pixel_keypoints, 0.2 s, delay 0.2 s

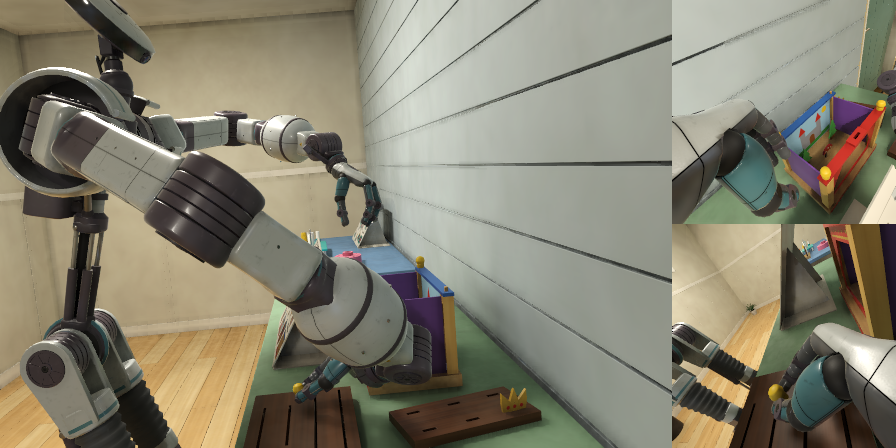R -60 328 1047, -81 58 9, 8 -6 100, 3, tips 21 41 153, 24 74 155, 9 55 82. L 53 -14 1450, -4 99 -16, -91 4 41, 38, tips 21 -29 153, 30 -87 154, 6 -87 155. Base. Camera 1252, -9 -99 -11

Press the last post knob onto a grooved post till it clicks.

R518699502468753504469747499t501505499i501495499m500500500 L520427500t500500500i500500500m500500500 B500500500
